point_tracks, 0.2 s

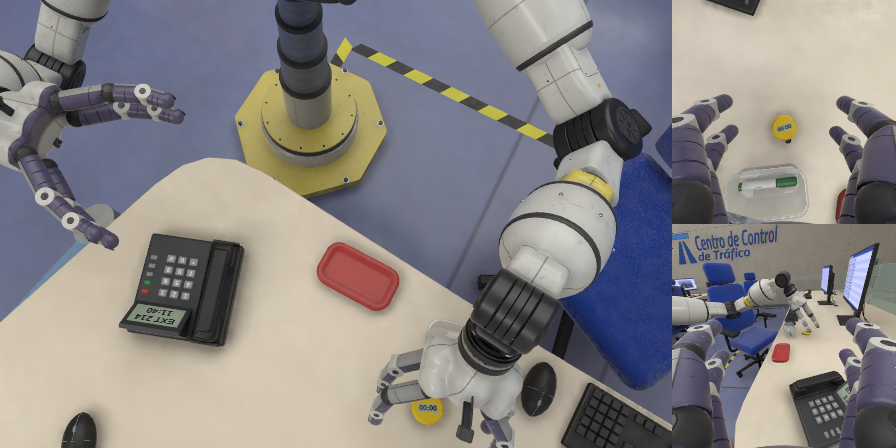R -323 -87 777, 92 38 -4, -38 90 -21, 202, tips 29 -117 235, 29 116 235, -29 116 235, -29 -116 235. L 176 349 869, -17 70 69, -94 -32 10, 173, tips 29 100 235, 29 -98 235, -29 -98 235, -29 99 235. Camera 1031, 0 -29 -96
0: (64.4, 140.0, 0.782)
1: (164.1, 109.4, 0.801)
2: (98.2, 231.3, 0.754)
3: (0.029, -0.117, 0.235)
4: (0.029, 0.116, 0.235)
5: (-0.029, 0.116, 0.235)
6: (-0.029, -0.116, 0.235)
10: (456.5, 387.7, 0.786)
11: (382.0, 400.3, 0.878)
12: (486.5, 438.8, 0.859)
13: (0.029, 0.100, 0.235)
14: (0.029, -0.098, 0.235)
15: (-0.029, -0.098, 0.235)
16: (-0.029, 0.099, 0.235)

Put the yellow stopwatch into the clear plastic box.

0: (64.4, 140.2, 0.782)
1: (164.0, 109.5, 0.801)
2: (98.2, 231.5, 0.754)
10: (452.9, 389.0, 0.805)
11: (383.8, 402.5, 0.897)
12: (479.2, 437.8, 0.879)
13: (0.029, 0.095, 0.235)
14: (0.029, -0.087, 0.235)
15: (-0.029, -0.087, 0.235)
16: (-0.029, 0.088, 0.235)
